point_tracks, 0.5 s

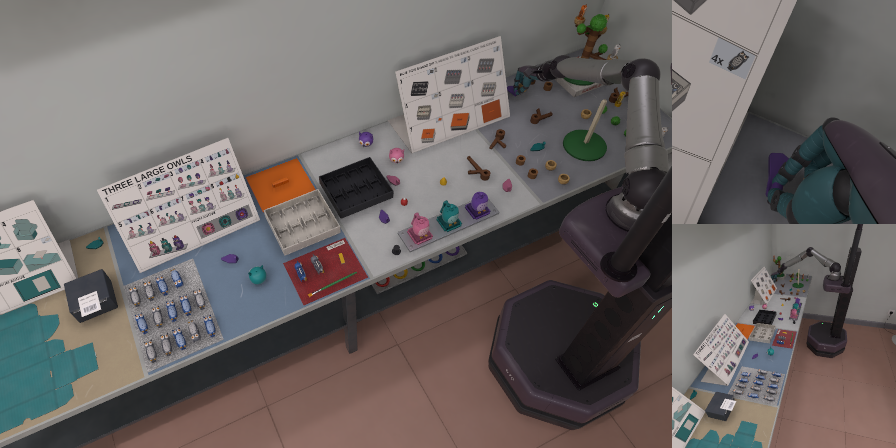R 686 -506 2133, -16 57 81, -30 -81 51, 0, tips 16 38 124, 16 53 125, 6 45 63, -10 43 56, -22 42 51. Base. Camera 1526, -5 -58 -81
0: (530.3, 64.1, 2.036)
1: (517.4, 91.1, 2.128)
2: (515.0, 87.5, 2.138)
3: (0.016, 0.038, 0.124)
4: (0.016, 0.053, 0.125)
5: (0.006, 0.045, 0.063)
6: (-0.010, 0.043, 0.056)
7: (-0.022, 0.042, 0.051)
base: (0.000, 0.000, 0.000)

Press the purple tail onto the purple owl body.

0: (529.7, 73.4, 2.057)
1: (517.3, 99.7, 2.149)
2: (514.7, 96.0, 2.159)
3: (0.017, 0.051, 0.119)
4: (0.019, 0.040, 0.120)
5: (0.006, 0.045, 0.062)
6: (-0.010, 0.043, 0.055)
7: (-0.021, 0.042, 0.051)
